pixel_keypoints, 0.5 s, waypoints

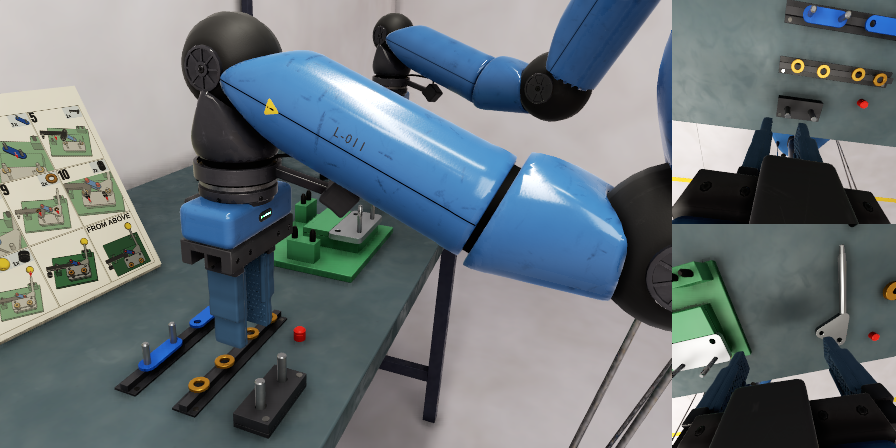R 98 -132 1027, -3 93 37, 42 -33 84, 94. L -83 88 478, -3 93 37, 43 -33 84, 30. Base. Camera 379, 3 -93 -37

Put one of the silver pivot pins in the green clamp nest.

R553305500 L422570567439714558411758563
